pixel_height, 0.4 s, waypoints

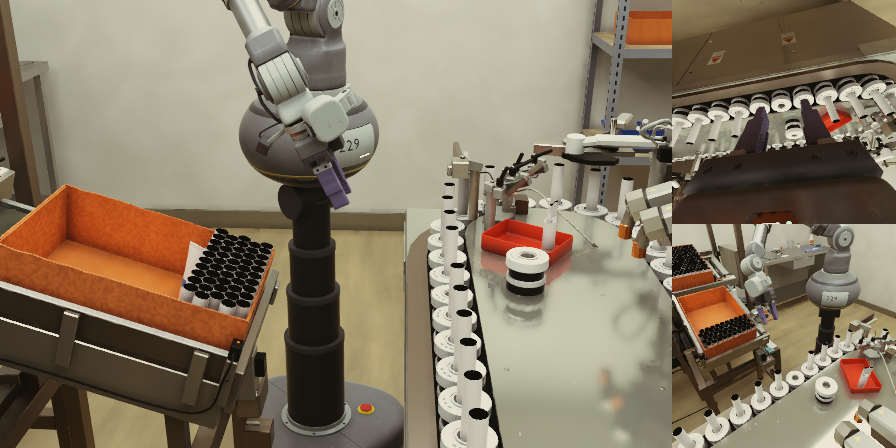R 2 467 1288, 42 91 -2, 7 -1 100, 46. Camera 641, 0 38 93, 100 1 0

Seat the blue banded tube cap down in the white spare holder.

R244200185500501511500
